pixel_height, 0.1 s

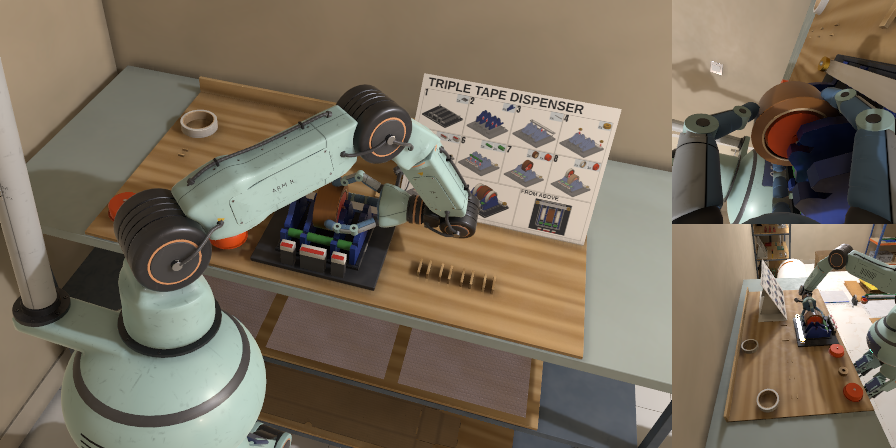R 37 919 1035, -96 10 27, 6 98 -18, 90, tips 0 -39 146, 54 22 147, -56 24 147. Base. Camera 1035, 2 69 72, 100 -3 0

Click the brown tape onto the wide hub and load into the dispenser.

R338200114500500500485t500503500i459493494m541491495
